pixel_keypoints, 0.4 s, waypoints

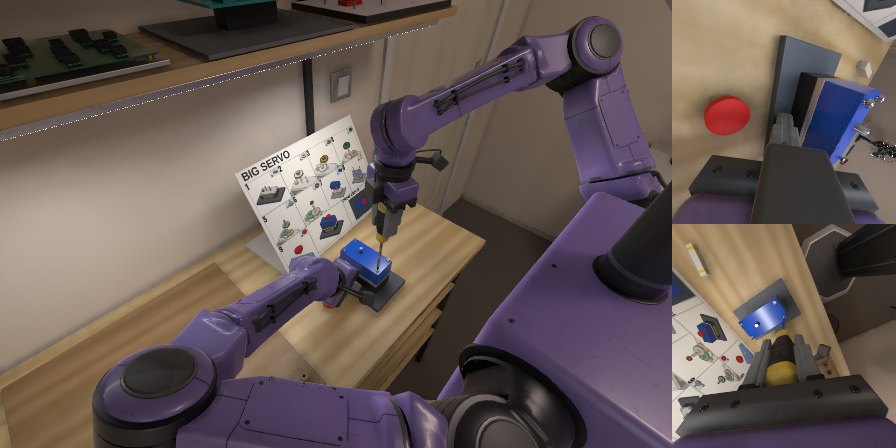R 97 1 622, -1 73 68, 45 61 -65, 30. L 44 152 768, 42 25 87, 52 -85 -1, 0. Base. Camera 1523, 1 -73 -68

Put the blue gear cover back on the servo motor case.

R554425507552492498542508512 L496585504519586503515597503 B500500500
